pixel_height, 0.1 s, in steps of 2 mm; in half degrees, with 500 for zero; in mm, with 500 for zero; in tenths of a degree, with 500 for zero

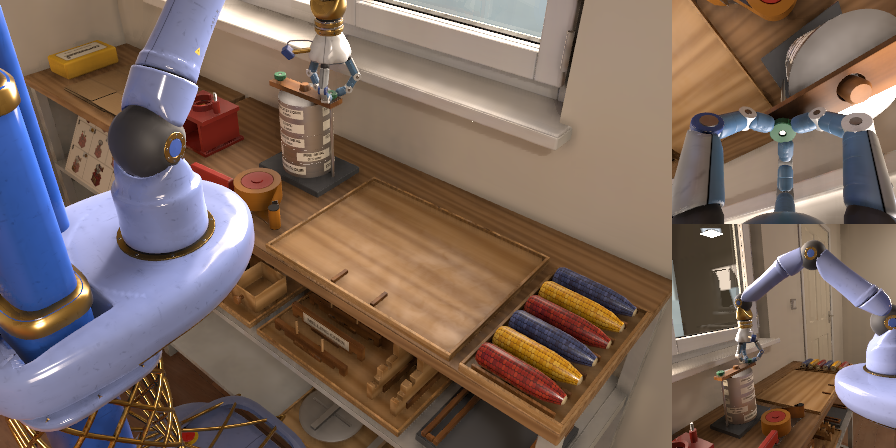R -22 629 1327, 0 100 0, 26 0 97, 22, tips 0 -20 131, 16 8 131, -15 11 131. Base. Camera 1591, -1 59 81, 100 2 0

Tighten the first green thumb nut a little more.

R329096482500530500485t500510493i486493489m511488490
